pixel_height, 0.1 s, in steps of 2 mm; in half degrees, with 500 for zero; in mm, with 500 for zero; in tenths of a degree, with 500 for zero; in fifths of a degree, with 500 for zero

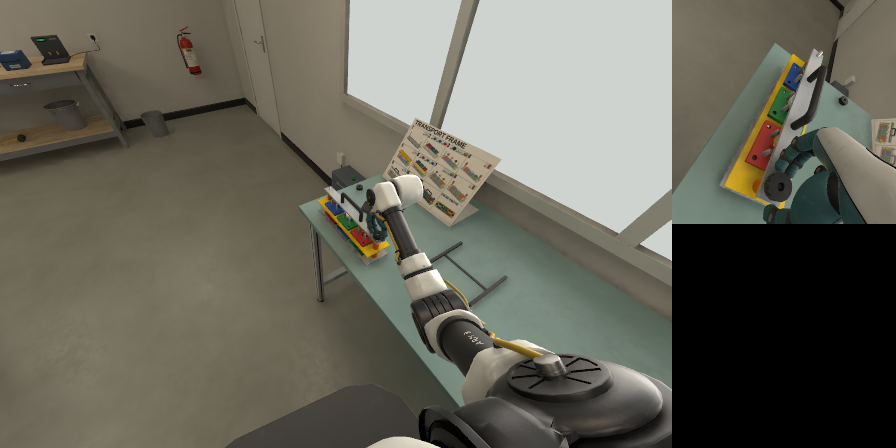R 136 608 561, 10 98 -19, -41 21 89, 37, tips 15 21 125, 24 73 125, 7 72 125, -10 40 66, -22 39 59. Base. Head -22 45. Camera 1558, 0 71 71, 100 0 0

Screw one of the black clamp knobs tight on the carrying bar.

R377232475500441501500t500500500i500499500m500500500r500500500l500500500 B500500500
